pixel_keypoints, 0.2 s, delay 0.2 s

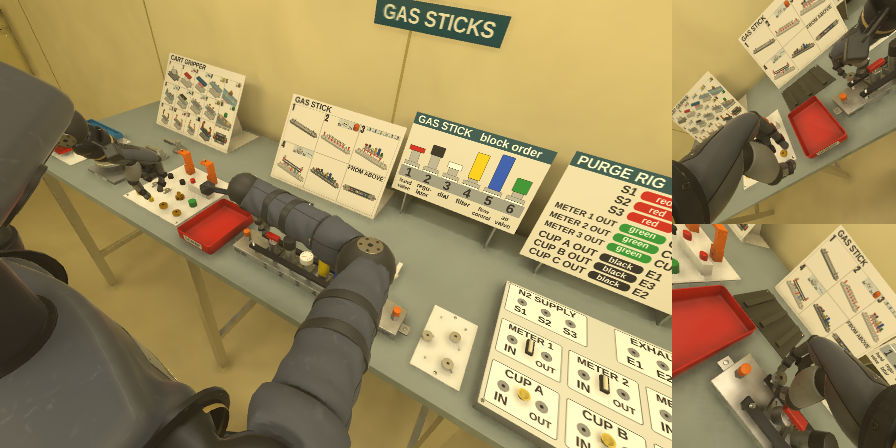R -189 5 873, -5 74 67, 19 -65 73, 8, tips 14 31 124, 18 62 125, 6 45 63, -10 43 56, -22 42 51. L -436 -80 771, -7 75 66, -51 54 -67, 8, tips 15 -30 124, 15 -64 125, 6 -43 74, -10 -40 66, -22 -39 59. Base. Camera 1520, 8 -75 -66

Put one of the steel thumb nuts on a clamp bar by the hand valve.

R425451506429507509431500502t504523492i501476490m500500500r500500500l500500500 L301381500t500500500i500500500m500500501r500500500l500500500 B500500500
